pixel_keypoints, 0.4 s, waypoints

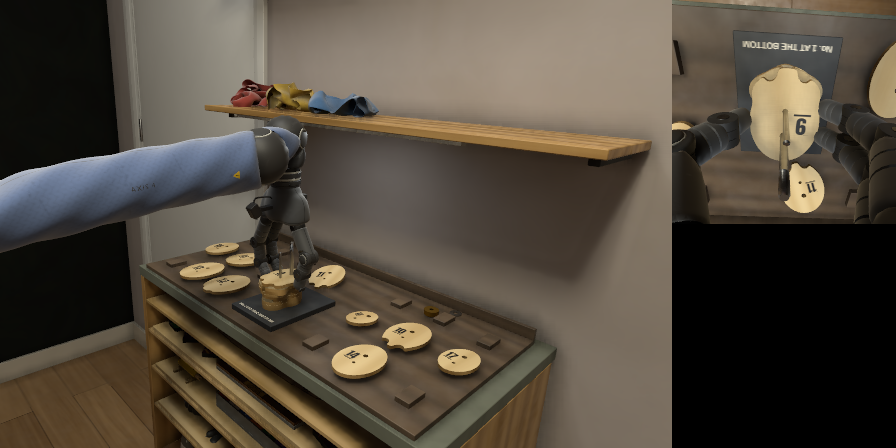R -99 96 932, -3 95 30, -70 -23 67, 63, tips 0 -44 176, 15 42 178, -15 43 178. Base. Camera 441, 4 -96 -28

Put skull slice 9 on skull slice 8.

R448484500464583497435561503t500495500i500505500m500505500 B500500500
